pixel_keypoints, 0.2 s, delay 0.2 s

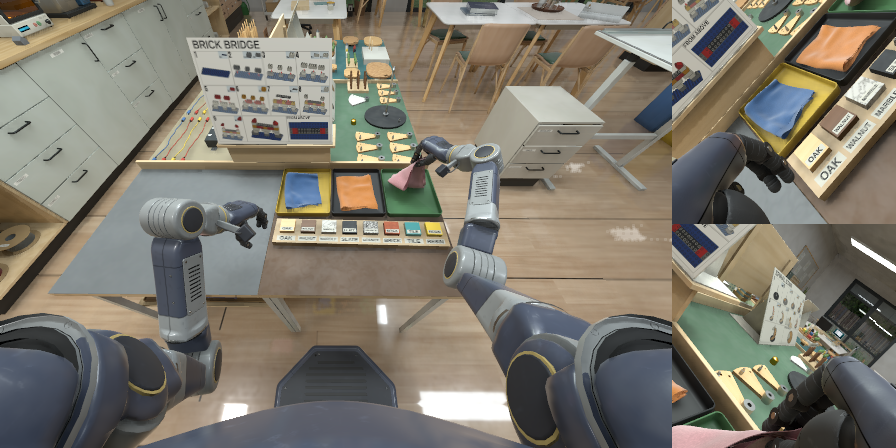R 277 -219 775, -23 18 96, -43 -90 7, 0, tips 14 35 126, 25 49 125, 4 50 127, -10 43 56, -22 42 51. L -215 27 593, 0 58 81, -30 78 -56, 50, tips 15 -14 124, 24 -80 126, 7 -80 126, -10 -41 66, -22 -39 59. Base. Head 0 54. Camera 644, 0 -58 -81

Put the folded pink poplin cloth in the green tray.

R607397496584422498581415497t503528489i495489495m501486492r500500500l500500500 L403469500t500500500i500500500m500501500r500500500l500500499 B500500500
